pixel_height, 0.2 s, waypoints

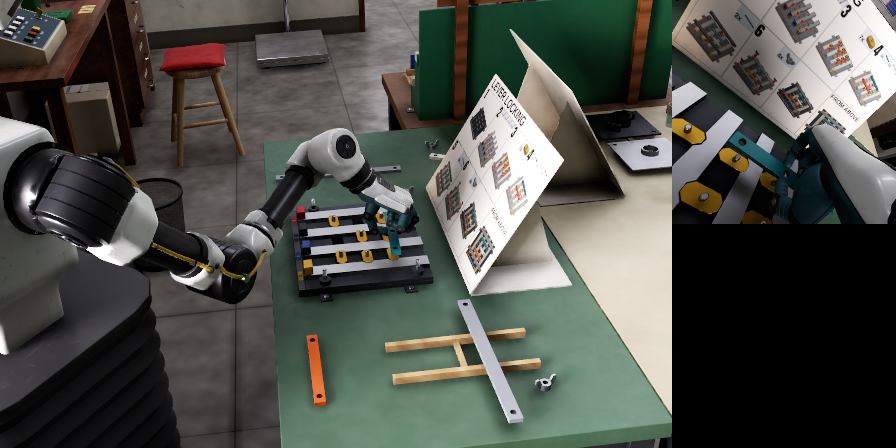R 67 817 1320, 0 100 -5, 100 0 7, 6, tips 18 32 106, 18 61 108, 6 45 63, -10 43 56, -22 42 51. Base. Camera 877, -3 51 86, 100 5 0

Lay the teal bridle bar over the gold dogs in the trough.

R387224056502498500494t500504498i501493497m500500500r500500500l500500500 B500500500
